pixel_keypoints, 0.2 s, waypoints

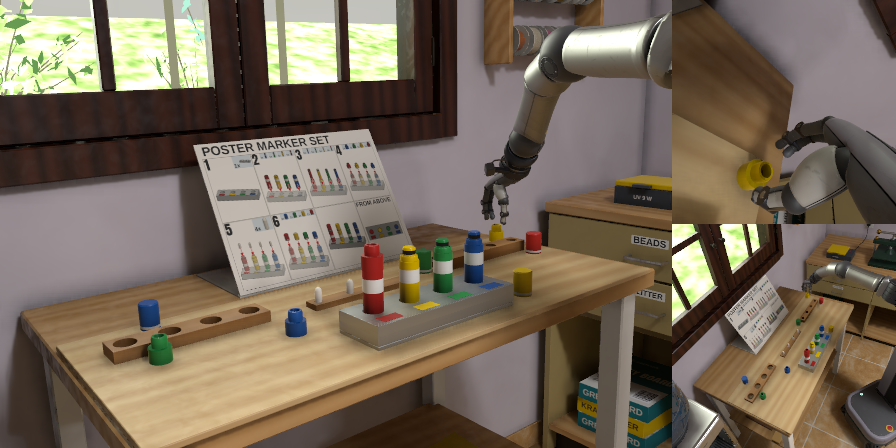R 357 -16 1447, 4 98 21, -28 -19 94, 46, tips 13 10 105, 20 69 105, 5 69 105, -8 34 56. Base. Camera 365, -4 -98 -21

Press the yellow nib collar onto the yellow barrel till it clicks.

R658416501665499503652492499t500500500i500499500m500499500r500500500 B500500500
